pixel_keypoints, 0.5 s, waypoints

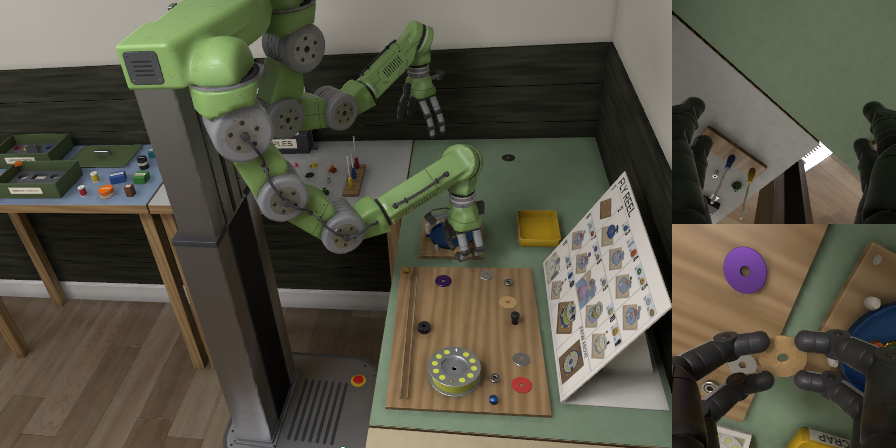R 307 69 1548, 12 81 58, -25 -54 81, 17, tips 19 -18 130, 18 16 130, -18 16 131, -18 -16 131. L 245 -293 1846, 12 81 58, 54 44 -72, 126, tips 18 74 147, 18 -74 147, -18 -74 147, -18 74 147. Base. Camera 1041, -12 -81 -58

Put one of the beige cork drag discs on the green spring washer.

R612423552615486554612480546t500502499i500495498m500494497r500507497 L581290500 B500500500
